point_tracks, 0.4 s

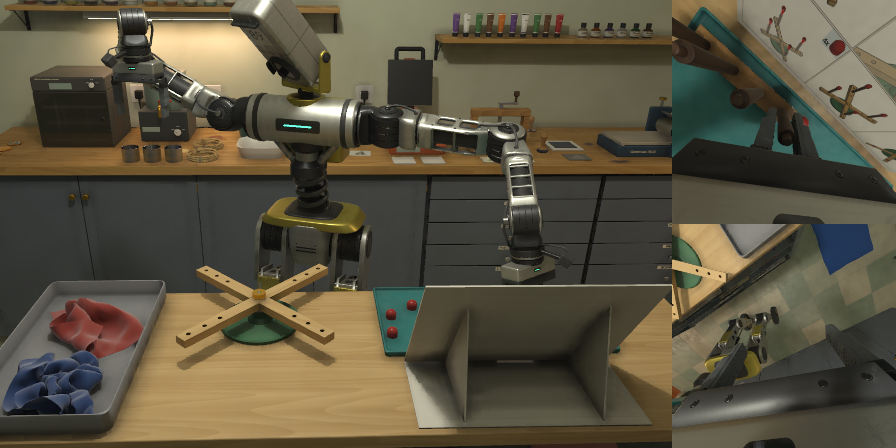R -475 -278 1490, -1 92 40, -97 -12 23, 110. L 412 194 1280, 12 97 20, -85 21 -49, 22. Base. Camera 761, 1 -91 -40
0: (136.0, 60.1, 1.442)
1: (165.7, 112.0, 1.475)
2: (118.5, 108.2, 1.505)
10: (526.8, 260.2, 1.255)
11: (523.1, 317.6, 1.269)
12: (536.8, 312.0, 1.290)
base: (0.000, 0.000, 0.000)

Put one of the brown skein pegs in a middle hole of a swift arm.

10: (527.7, 254.2, 1.250)
11: (527.7, 310.4, 1.269)
12: (534.3, 307.7, 1.279)
